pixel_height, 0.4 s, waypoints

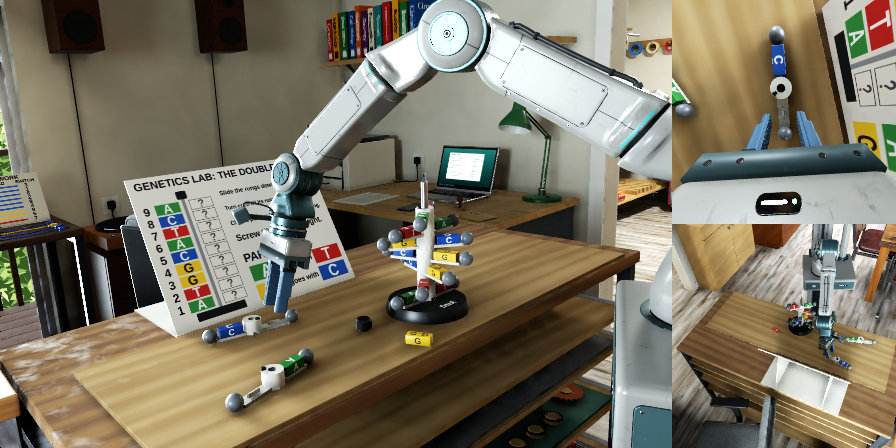R -125 350 954, -23 97 -12, -49 -1 87, 36. Camera 401, -1 22 98, 100 6 0

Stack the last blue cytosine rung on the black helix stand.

R276316023500500500500
